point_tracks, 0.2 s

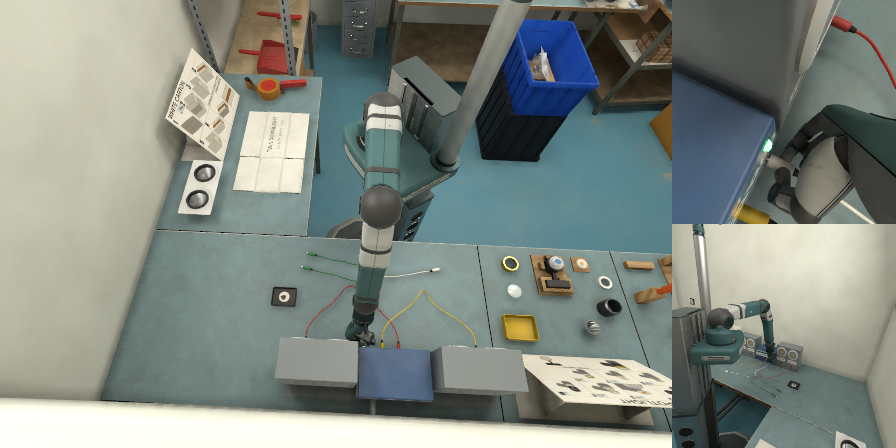R 106 409 1177, 55 70 45, -78 23 58, 0, tips 16 36 106, 18 57 108, 7 45 62. Base. Camera 1267, 1 -47 -88
0: (347.7, 324.3, 1.123)
1: (369.1, 344.7, 1.171)
2: (364.1, 344.8, 1.183)
3: (0.016, 0.036, 0.106)
4: (0.018, 0.057, 0.108)
5: (0.007, 0.045, 0.062)
base: (0.000, 0.000, 0.000)

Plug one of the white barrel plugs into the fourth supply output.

0: (347.7, 327.2, 1.118)
1: (369.1, 347.7, 1.166)
2: (364.1, 347.8, 1.178)
3: (0.019, 0.049, 0.098)
4: (0.022, 0.042, 0.099)
